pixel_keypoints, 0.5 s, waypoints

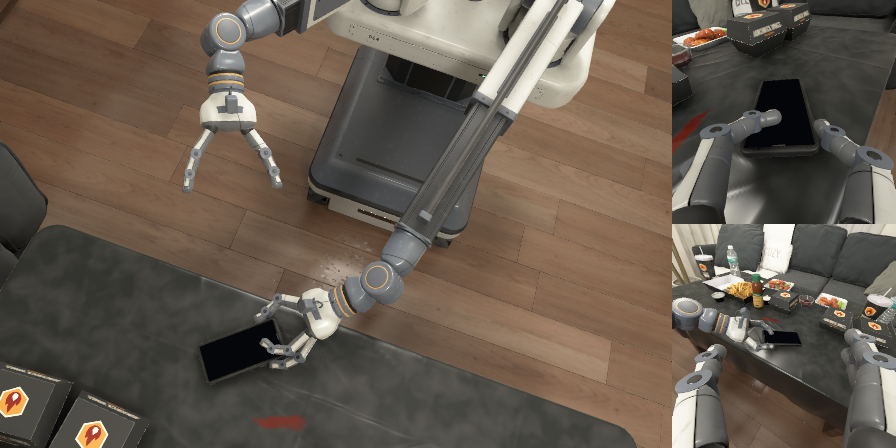R -174 -71 988, 7 100 0, -95 6 -31, 126, tips 0 -75 145, 12 74 147, -12 74 147. L -130 213 1104, -88 44 20, -32 -84 45, 54, tips 0 41 145, 12 -11 141, -12 -49 146. Camera 1692, 12 -39 -91

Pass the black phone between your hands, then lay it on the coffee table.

R392330500i500500500m500500500 L485630508428648508436691514t500472493i500500500m500539493
